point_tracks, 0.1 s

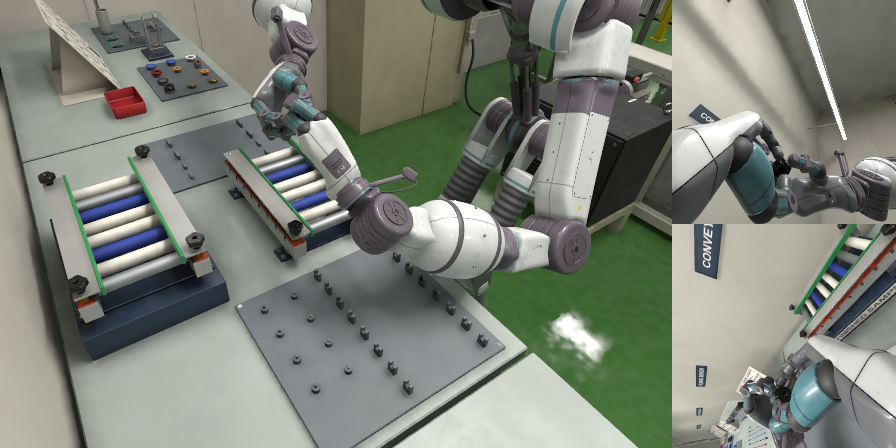R -70 -197 846, 52 53 -67, -73 68 -4, 24, tips 21 35 153, 34 79 155, 9 80 155. L -72 -194 845, -53 -57 63, 41 48 78, 15, tips 24 -33 133, 26 -82 136, 9 -56 78. Base. Camera 723, 0 -76 -66
0: (267.5, 91.5, 0.926)
1: (305.0, 106.0, 0.847)
2: (287.1, 122.3, 0.845)
3: (0.021, 0.035, 0.153)
4: (0.034, 0.079, 0.155)
5: (0.009, 0.080, 0.155)
10: (329.7, 146.2, 0.769)
11: (299.5, 121.7, 0.859)
12: (290.2, 108.9, 0.831)
13: (0.024, -0.033, 0.133)
14: (0.026, -0.082, 0.136)
15: (0.009, -0.056, 0.078)
base: (0.000, 0.000, 0.000)

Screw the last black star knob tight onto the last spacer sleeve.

0: (267.5, 91.6, 0.926)
1: (301.9, 108.9, 0.846)
2: (290.2, 119.5, 0.845)
3: (0.022, 0.051, 0.149)
4: (0.033, 0.071, 0.152)
5: (0.008, 0.071, 0.152)
10: (329.7, 146.1, 0.769)
11: (299.6, 121.9, 0.859)
12: (290.0, 108.6, 0.831)
14: (0.026, -0.083, 0.135)
